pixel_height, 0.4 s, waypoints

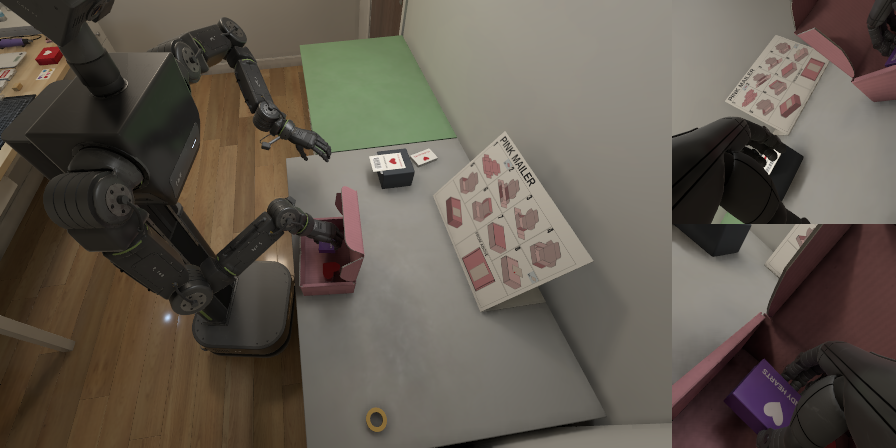R -48 819 493, 5 100 3, 100 -5 5, 44, tips 12 12 104, 18 69 105, 3 68 105, -11 67 102, -23 65 92. L -85 735 761, 37 93 2, -86 34 38, 74, tips 13 4 104, 18 -82 105, 4 -82 105, -11 -83 102, -23 -82 89. Base. Camera 867, -2 83 56, 100 3 0

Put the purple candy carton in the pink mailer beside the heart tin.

R327245017497500506487t500503500i500499500m500499500r500500500l500500500 L315157132500500500501t500500500i500499500m500500500r500500500l500499500 B500500500
